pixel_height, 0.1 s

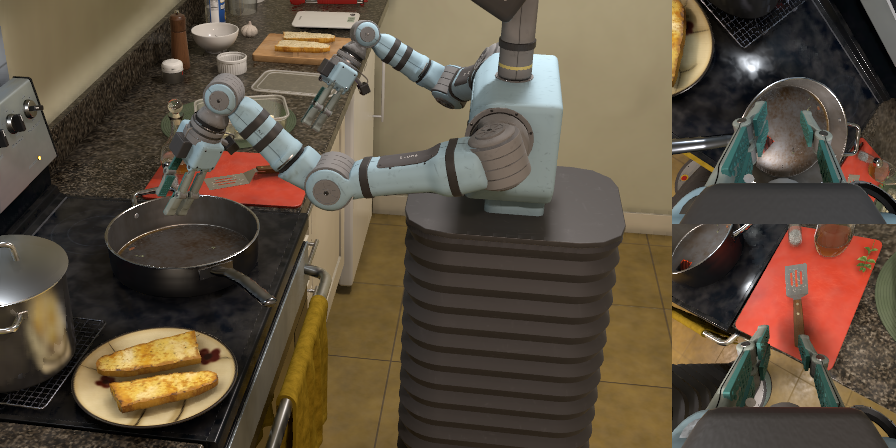R -58 883 2119, -54 78 -32, -31 17 94, 37. L -302 823 1607, -47 88 4, -54 -32 78, 42. Camera 1025, 0 48 88, 100 0 0

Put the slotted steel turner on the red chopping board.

done
